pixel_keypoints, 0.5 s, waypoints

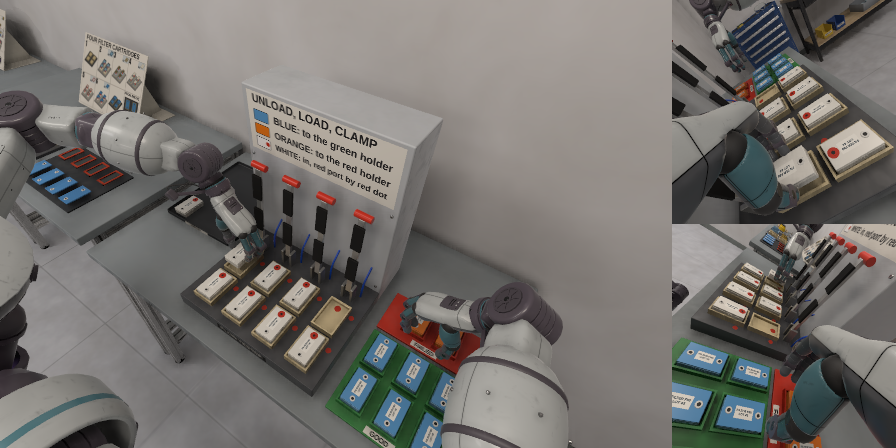R 195 249 758, -6 71 70, -66 -55 50, 63, tips 21 16 153, 30 99 155, 5 100 155. L -258 68 949, -6 70 71, -83 -43 36, 45, tips 21 -26 153, 30 -90 155, 6 -91 155. Base. Camera 795, 6 -71 -70

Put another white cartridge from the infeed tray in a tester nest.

R601623501604690499571646503t500499500i500500500m500500500 L399493508399533504412545509t501483497i500512498m500507498 B500501501
